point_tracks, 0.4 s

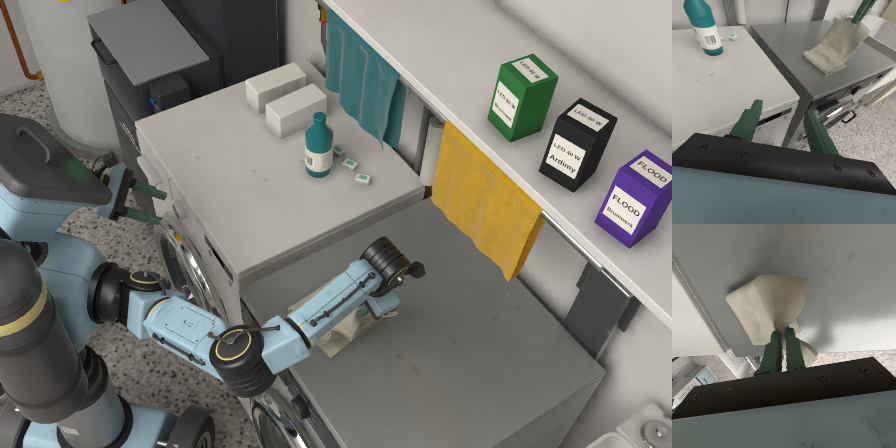R 56 166 1519, -15 47 87, 51 79 -34, 7. L -395 -37 1671, 88 32 35, -6 81 -58, 58. Camera 1422, 3 -64 -77
0: (374.1, 281.2, 1.415)
1: (359.0, 299.9, 1.523)
2: (366.1, 311.2, 1.514)
10: (103.5, 188.0, 1.629)
11: (153.3, 220.6, 1.648)
12: (160.4, 192.5, 1.694)

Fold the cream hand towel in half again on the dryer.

0: (371.5, 249.7, 1.369)
1: (350.0, 260.8, 1.481)
2: (355.8, 271.5, 1.477)
10: (103.6, 188.1, 1.629)
11: (153.3, 220.7, 1.648)
12: (160.5, 192.6, 1.694)
